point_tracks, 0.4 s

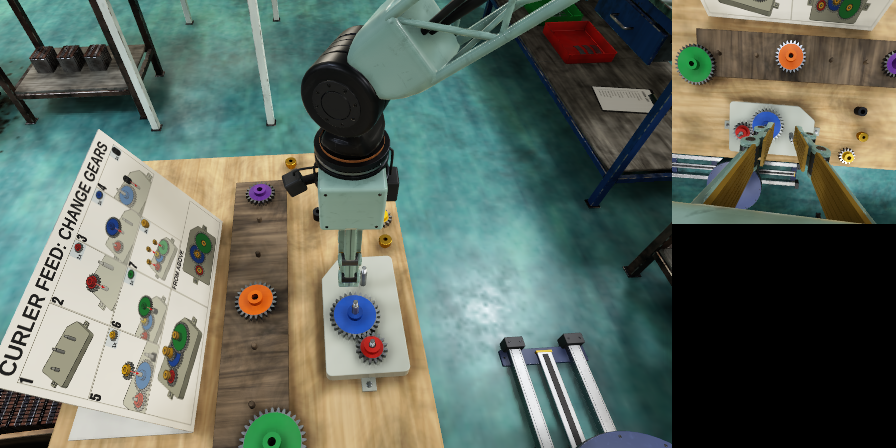R 21 65 698, 1 62 78, 0 -78 62, 40. Base. Camera 719, -1 -62 -78
0: (348.8, 216.0, 0.604)
1: (347.9, 277.7, 0.680)
2: (347.1, 247.4, 0.717)
base: (0.000, 0.000, 0.000)

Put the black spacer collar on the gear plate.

0: (335.0, 182.8, 0.646)
1: (335.4, 244.1, 0.722)
2: (335.3, 217.0, 0.759)
